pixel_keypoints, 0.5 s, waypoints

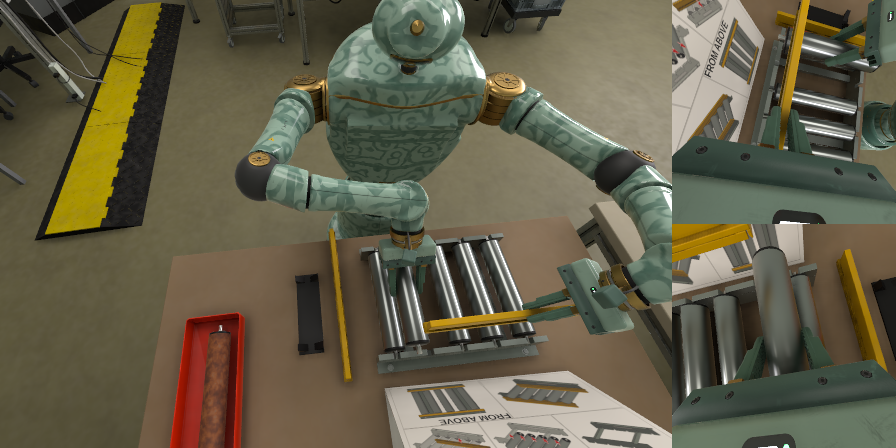R 157 145 685, 8 90 42, -99 10 -3, 49. L 362 162 557, -57 47 68, -10 -86 50, 11. Base. Camera 1583, -2 -50 -87

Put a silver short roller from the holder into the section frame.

R584528531594593528569598528 L772599500692621494698638505
